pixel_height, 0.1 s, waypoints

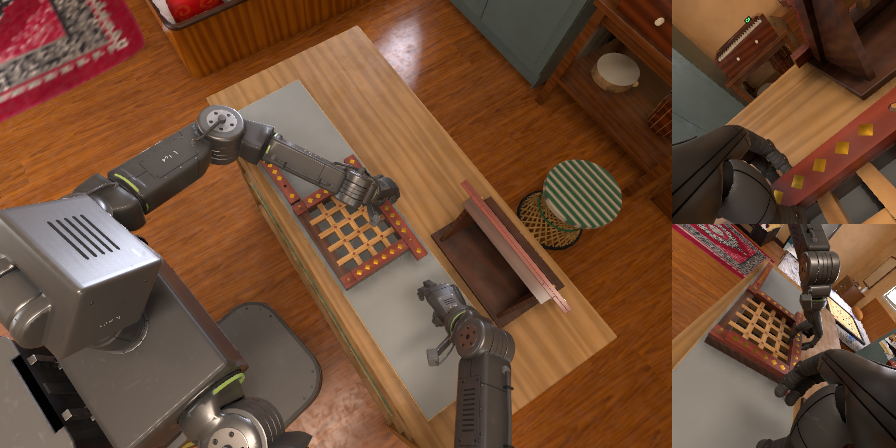R 189 876 153, -1 100 0, -32 0 95, 39, tips 12 13 105, 20 65 105, 5 66 105, -8 34 55, -18 33 50. L 116 991 437, -1 100 -4, -82 -3 -58, 26, tips 11 -22 105, 19 -60 105, 3 -61 104, -8 -34 55, -17 -33 50. Base. Camera 1041, -1 93 36, 100 1 0

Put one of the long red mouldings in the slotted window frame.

R429307165500499500501t500500500i500500500m499500500r500500500l500500500 L382204049500500500486t501490498i500504499m500504499r500500499l500500500 B500500500
